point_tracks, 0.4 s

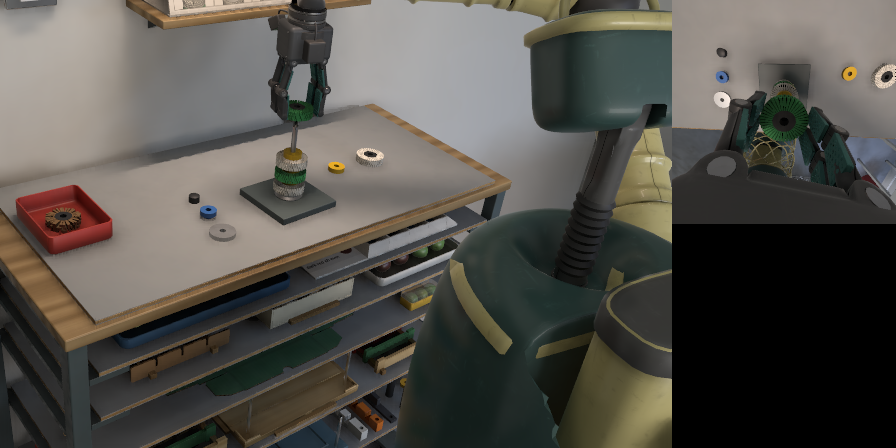R -67 -210 1386, -12 84 52, 88 -15 45, 55. Camera 756, 12 -85 -52
0: (303.7, 37.0, 1.324)
1: (276.9, 104.9, 1.369)
2: (315.8, 101.5, 1.403)

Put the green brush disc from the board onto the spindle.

0: (303.4, 42.0, 1.328)
1: (278.2, 109.3, 1.375)
2: (314.0, 106.1, 1.406)
